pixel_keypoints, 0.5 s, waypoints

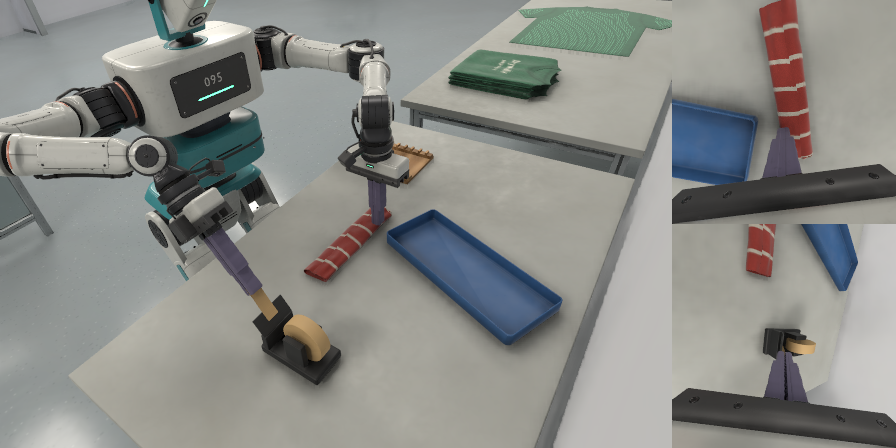R -141 103 740, 56 81 17, 57 -23 -79, 1. L 95 -14 1006, 8 77 63, -80 -33 51, 0. Base. Camera 659, -8 -77 -63

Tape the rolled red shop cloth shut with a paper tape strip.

R375503486417592484422591489 L540424501537488501544492501 B500500500
